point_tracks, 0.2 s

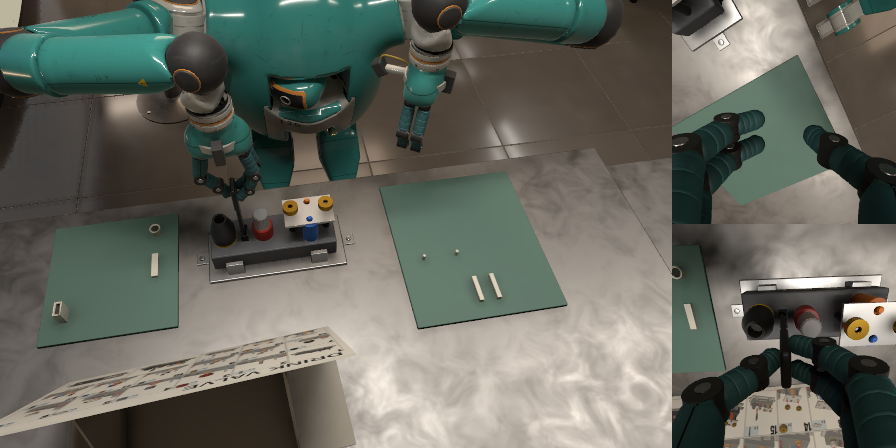R -162 -56 812, 2 58 81, 98 -16 9, 3, tips 0 -9 146, 12 11 146, -12 10 147. L 133 -153 868, 0 57 82, 38 -76 53, 30, tips 0 24 145, 12 -23 146, -12 -23 147. Base. Camera 821, 1 -57 -82
0: (215.6, 131.7, 0.714)
1: (223.9, 188.5, 0.811)
2: (238.6, 186.2, 0.813)
3: (0.000, -0.009, 0.146)
4: (0.012, 0.011, 0.146)
5: (-0.012, 0.010, 0.147)
10: (425.4, 73.4, 0.769)
11: (419.3, 121.7, 0.881)
12: (410.4, 141.7, 0.854)
13: (0.000, 0.024, 0.145)
14: (0.012, -0.023, 0.146)
15: (-0.012, -0.023, 0.147)
base: (0.000, 0.000, 0.000)

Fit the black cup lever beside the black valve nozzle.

0: (216.3, 132.8, 0.717)
1: (225.4, 189.1, 0.813)
2: (238.1, 187.2, 0.815)
3: (0.000, 0.003, 0.140)
4: (0.012, 0.001, 0.142)
5: (-0.012, -0.001, 0.143)
10: (425.2, 73.4, 0.769)
11: (419.1, 121.7, 0.881)
12: (410.2, 141.7, 0.854)
13: (0.000, 0.024, 0.146)
14: (0.012, -0.024, 0.146)
15: (-0.012, -0.024, 0.147)
